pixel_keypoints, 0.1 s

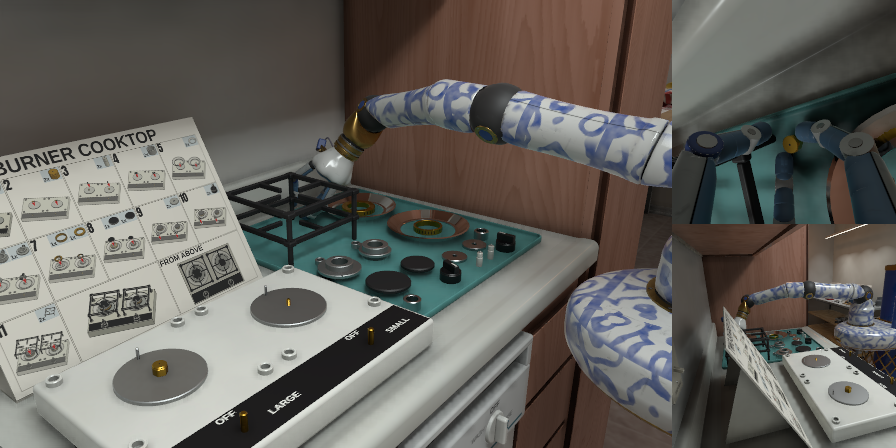R -70 -35 1327, -59 74 32, 81 57 15, 27, tips 0 -22 146, 18 10 147, -18 11 146. Base. Camera 472, -2 -93 -36

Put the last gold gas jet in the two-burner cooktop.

R498410501459467501473482500t500500500i500500500m499499500
